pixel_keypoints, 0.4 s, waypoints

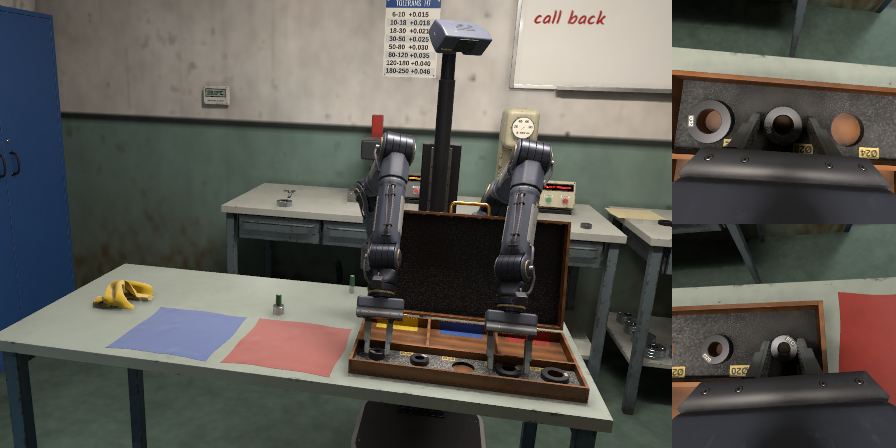R 97 296 1315, -10 95 -28, -99 -7 13, 36. L 389 321 1260, -13 96 -23, -98 -8 19, 68. Base. Camera 636, 3 -97 -24

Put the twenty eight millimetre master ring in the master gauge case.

R544611500555688499525683501 L673632500649708501692715500 B500500500
